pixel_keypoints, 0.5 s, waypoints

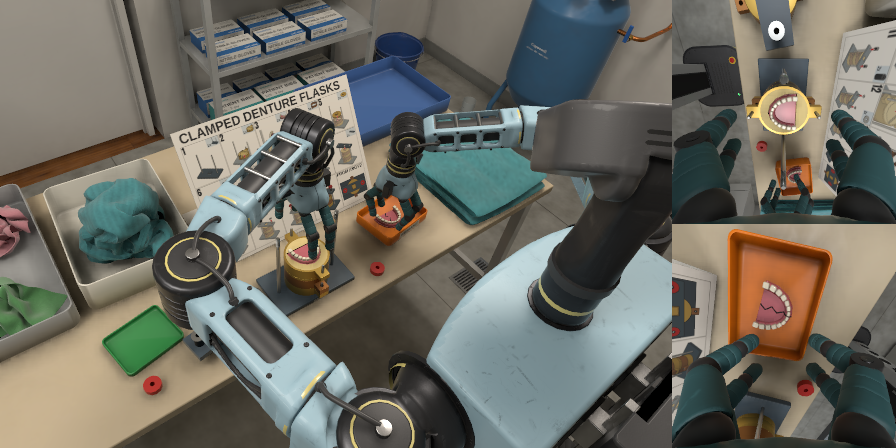R 122 -23 1155, -7 67 74, 82 46 -33, 50, tips 19 -33 131, 19 33 130, -19 33 131, -19 -33 131. L -60 8 967, -7 67 74, -58 -63 51, 99, tips 19 57 131, 19 -58 131, -19 -58 131, -19 58 131. Base. Camera 900, 7 -67 -74

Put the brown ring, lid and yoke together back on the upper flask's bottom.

R550477454525536441560532473t500499500i500500500m500500500r500500500 L425495468407531470448594471t500500500i500499500m500499499r500501499 B500500500
